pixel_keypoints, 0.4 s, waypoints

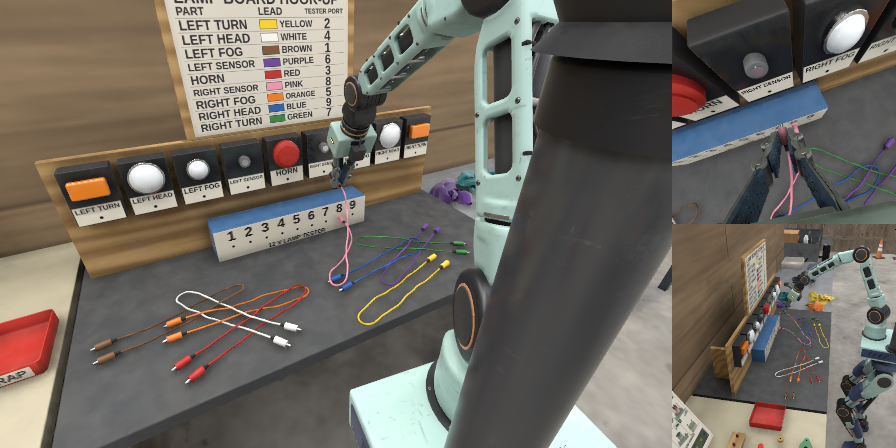R 8 -120 906, -18 51 84, 92 -21 33, 12. Base. Camera 558, -1 -86 -52

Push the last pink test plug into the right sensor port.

R504374544490420540497418536
